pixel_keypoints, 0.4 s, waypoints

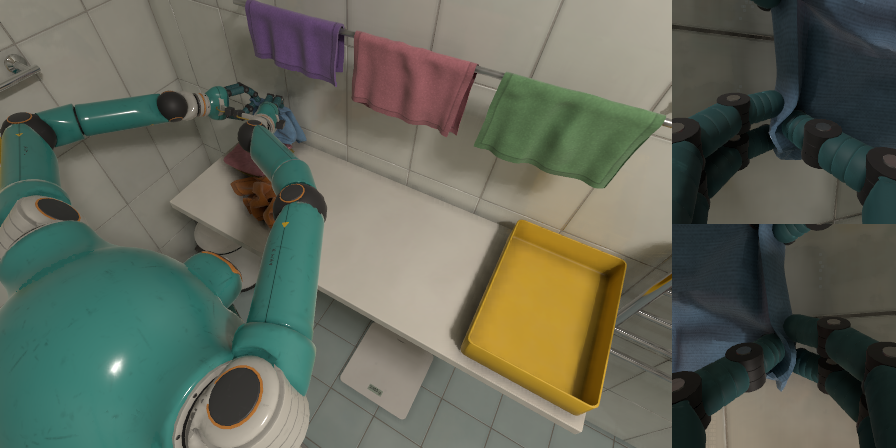R -167 -321 1064, 9 -53 84, 18 -82 -54, 0, tips 0 -7 143, 12 8 146, -12 9 146. L -237 -353 1096, 73 -26 63, -18 82 54, 0, tips 0 7 143, 12 -8 145, -12 -10 146. Base. Camera 1667, -2 -61 -79

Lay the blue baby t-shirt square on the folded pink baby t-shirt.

R408396480418390491420380495t500511495i500490496m500488495 L357363477396375489398365492t500490495i500509496m500511495 B500500500
